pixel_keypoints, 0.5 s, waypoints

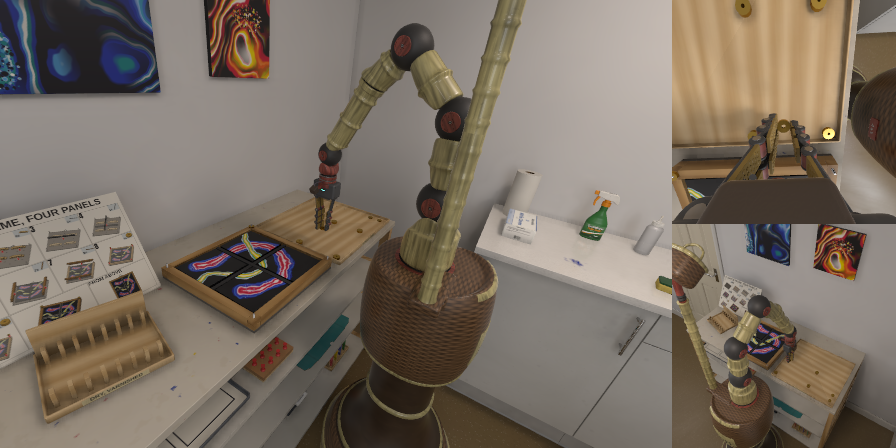R -49 2 1234, -10 88 46, 85 32 -42, 19. Base. Camera 1515, 10 -89 -45

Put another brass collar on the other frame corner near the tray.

R496478404489522406497526409 B500500500
